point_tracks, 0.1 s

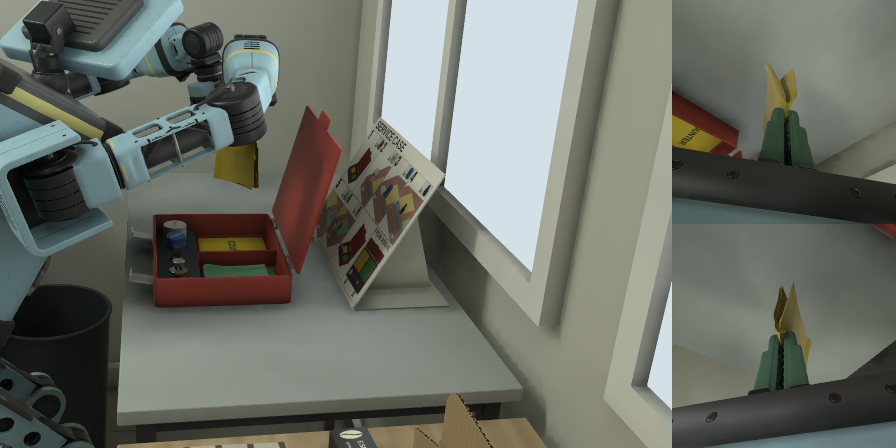R -198 -197 1878, -8 82 56, -65 39 -65, 3. L -264 -221 1927, 16 91 38, 65 -39 65, 3. Base. Camera 1533, 7 -93 -36
0: (248.5, 88.0, 1.811)
1: (251.3, 134.7, 1.886)
2: (243.9, 138.0, 1.870)
10: (210.5, 77.9, 1.882)
11: (225.3, 126.7, 1.935)
12: (218.0, 129.7, 1.920)
base: (0.000, 0.000, 0.000)

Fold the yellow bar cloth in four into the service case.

0: (249.1, 87.4, 1.807)
1: (254.3, 134.0, 1.883)
2: (246.8, 137.0, 1.870)
10: (215.1, 77.2, 1.887)
11: (230.9, 125.8, 1.938)
12: (223.7, 128.7, 1.926)
